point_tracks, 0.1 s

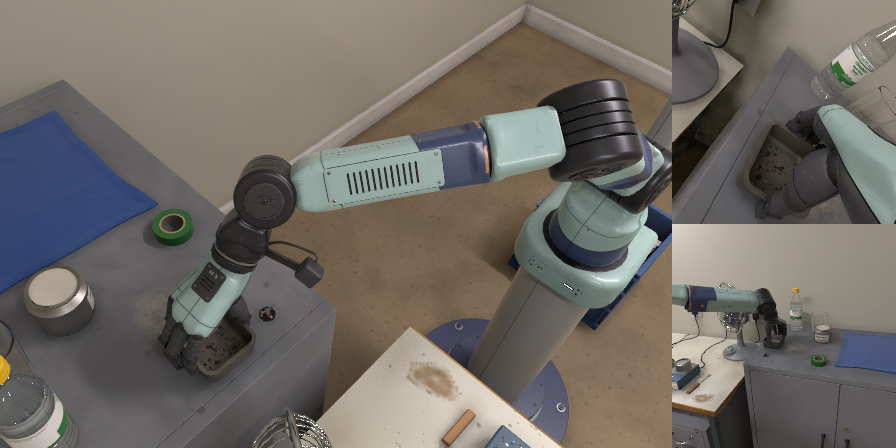R -162 161 784, -7 64 77, -68 54 -50, 78, tips 16 -2 126, 21 91 126, 4 91 125, -12 91 122, -28 91 109. Camera 1648, 7 -64 -77
0: (206.3, 294.4, 0.692)
1: (242.9, 320.0, 0.809)
2: (186.4, 366.3, 0.760)
3: (0.016, -0.002, 0.126)
4: (0.021, 0.091, 0.126)
5: (0.004, 0.091, 0.125)
6: (-0.012, 0.091, 0.122)
7: (-0.028, 0.091, 0.109)

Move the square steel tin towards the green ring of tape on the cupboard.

0: (198.7, 265.0, 0.688)
1: (232.3, 298.4, 0.801)
2: (184.1, 336.2, 0.760)
3: (0.015, 0.008, 0.127)
4: (0.021, 0.084, 0.126)
5: (0.004, 0.087, 0.125)
6: (-0.012, 0.090, 0.122)
7: (-0.028, 0.089, 0.109)
